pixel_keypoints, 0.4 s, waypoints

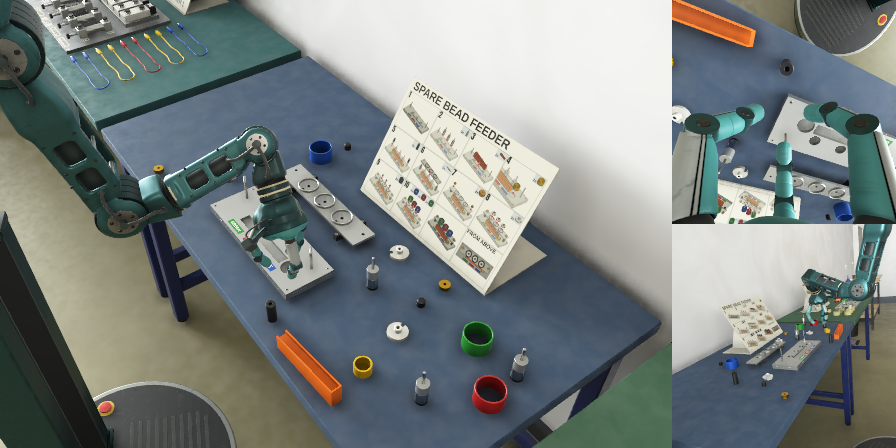R -100 71 1310, 1 73 68, -46 -60 65, 50, tips 0 -33 153, 29 17 152, -29 17 152. Base. Camera 1078, -1 -73 -69

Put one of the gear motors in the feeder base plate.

R443484501456572499439534502t500500500i500500500m500500500 B557500502
